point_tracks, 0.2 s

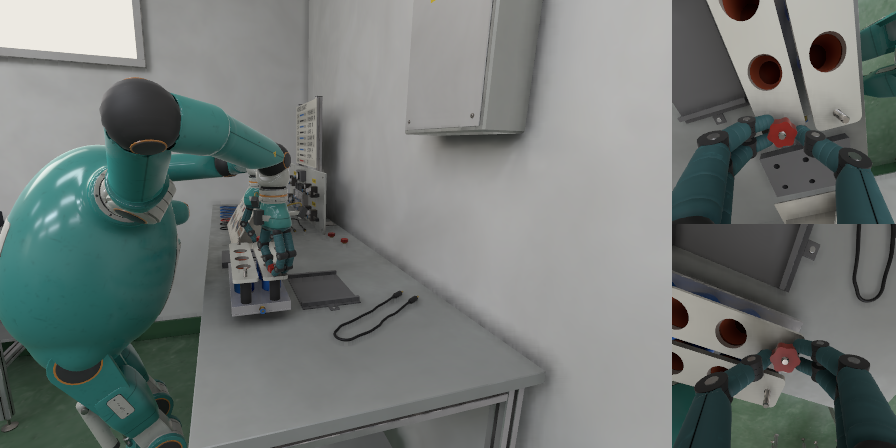R -136 95 786, -2 97 23, 67 18 -72, 21, tips 0 -20 145, 12 18 146, -12 19 146. L -216 39 1022, -2 97 23, -100 -3 3, 21, tips 0 19 145, 12 -19 146, -12 -19 146. Base. Camera 390, 2 -98 -22
0: (272.9, 212.8, 0.759)
1: (269.0, 263.2, 0.801)
2: (279.0, 268.2, 0.771)
3: (0.000, -0.020, 0.145)
4: (0.012, 0.018, 0.146)
5: (-0.012, 0.019, 0.146)
10: (259.1, 195.2, 0.995)
11: (253.3, 236.2, 1.023)
12: (267.4, 236.6, 1.022)
13: (0.000, 0.019, 0.145)
14: (0.012, -0.019, 0.146)
15: (-0.012, -0.019, 0.146)
base: (0.000, 0.000, 0.000)

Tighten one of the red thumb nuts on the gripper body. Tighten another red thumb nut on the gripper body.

0: (273.3, 212.9, 0.758)
1: (273.5, 263.8, 0.798)
2: (274.7, 267.8, 0.773)
3: (0.000, -0.003, 0.138)
4: (0.012, 0.006, 0.142)
5: (-0.012, 0.007, 0.142)
10: (259.5, 195.1, 0.995)
11: (257.1, 235.6, 1.028)
12: (264.2, 236.9, 1.015)
13: (0.000, 0.001, 0.138)
14: (0.012, -0.006, 0.141)
15: (-0.012, -0.006, 0.142)
